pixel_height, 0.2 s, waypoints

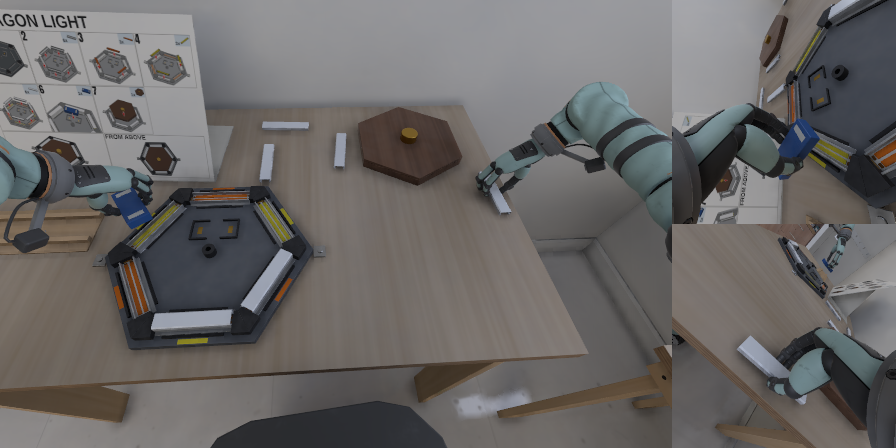R 344 483 444, -1 100 0, -100 -1 -9, 21, tips 13 23 104, 18 56 105, 4 57 105. L -334 407 331, -19 96 22, -76 0 -65, 31, tips 12 -17 104, 18 -61 105, 3 -61 105. Base. Head -8 46. Camera 496, 2 81 59, 100 -2 0

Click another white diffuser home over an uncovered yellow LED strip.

R494189013500500500485t500504499i500496499m500499501 L129204089500500500485t502486497i500509498m500505499 B500499501 E502500
